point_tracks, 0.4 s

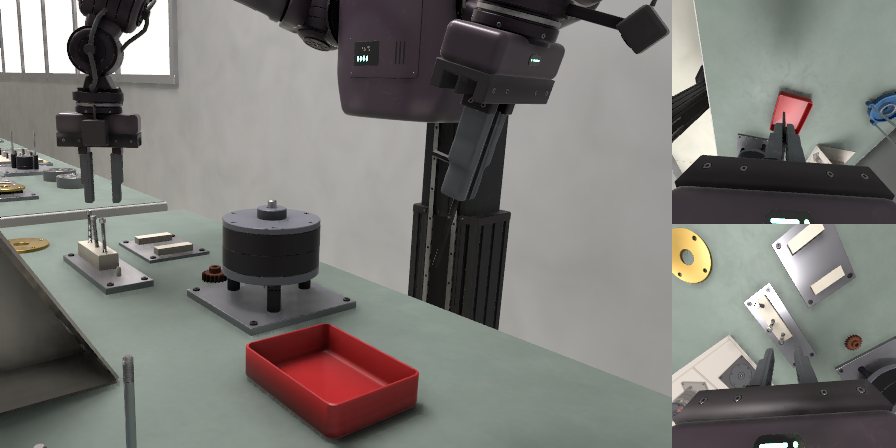R -352 -45 897, -4 97 22, 98 0 19, 28. L 103 -34 487, -23 90 38, -66 14 -74, 5. Base. Camera 293, 4 -97 -22
0: (98.4, 112.8, 0.871)
1: (85.5, 193.3, 0.893)
2: (118.9, 193.4, 0.902)
10: (510.9, 32.6, 0.442)
11: (453.1, 182.7, 0.478)
12: (468.1, 180.0, 0.497)
base: (0.000, 0.000, 0.000)

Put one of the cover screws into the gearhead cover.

0: (98.9, 124.1, 0.874)
1: (87.8, 204.0, 0.897)
2: (117.5, 204.1, 0.905)
10: (512.2, 33.0, 0.442)
11: (455.7, 182.9, 0.480)
12: (467.8, 180.6, 0.494)
